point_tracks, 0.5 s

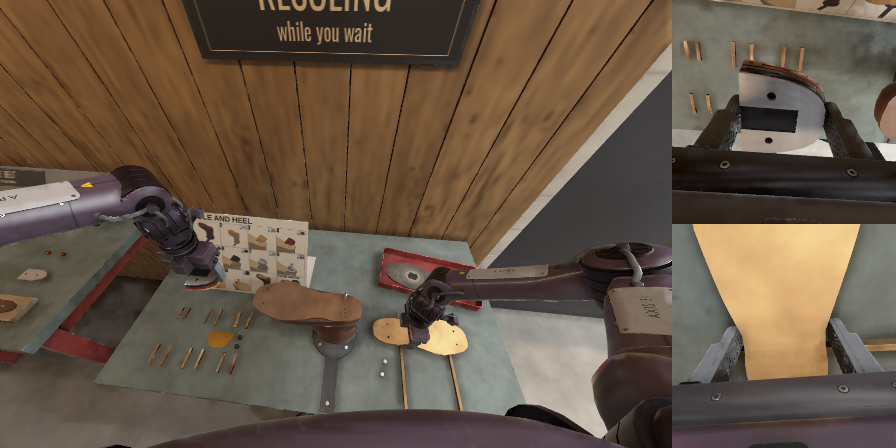R 236 351 731, 0 68 73, -7 73 -68, 79. L -339 134 588, 0 68 73, 99 8 -7, 71. Base. Camera 801, 0 -68 -74
0: (417.5, 316.8, 0.643)
1: (405.2, 315.3, 0.765)
2: (409.8, 347.3, 0.698)
10: (183.4, 246.4, 0.500)
11: (222.5, 275.5, 0.585)
12: (189.7, 272.2, 0.592)
base: (0.000, 0.000, 0.000)

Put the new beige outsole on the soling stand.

0: (421.3, 311.2, 0.613)
1: (408.1, 312.0, 0.732)
2: (412.6, 341.7, 0.671)
10: (183.1, 246.4, 0.499)
11: (220.6, 275.4, 0.585)
12: (191.2, 272.3, 0.590)
